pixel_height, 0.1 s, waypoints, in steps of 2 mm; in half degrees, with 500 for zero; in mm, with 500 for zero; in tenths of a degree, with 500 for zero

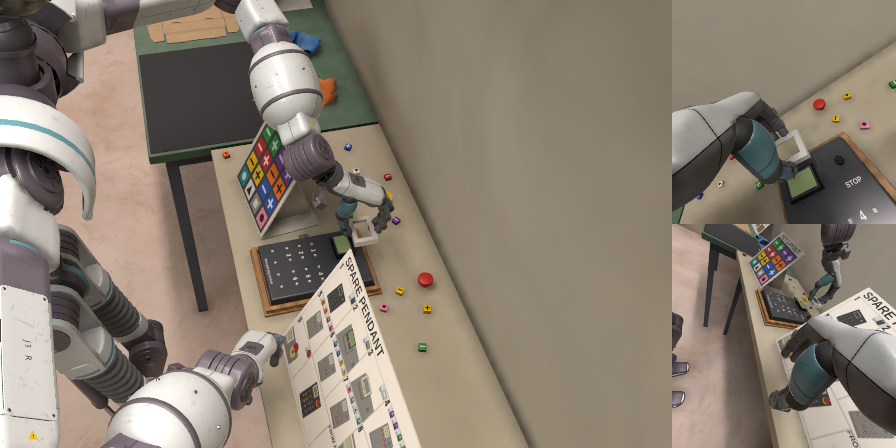R -137 1217 699, 2 100 6, 37 -6 93, 70, tips 21 13 153, 30 103 155, 6 104 155. L 80 1207 1086, 3 100 0, -97 3 -23, 50, tips 22 -22 153, 30 -92 155, 6 -93 154. Base. Camera 2094, 1 74 67, 100 -1 0

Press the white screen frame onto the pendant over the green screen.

R256376439500500501500t500500500i500500500m500500500 L341235430500497501485t502469493i499518496m500510497 B500500500
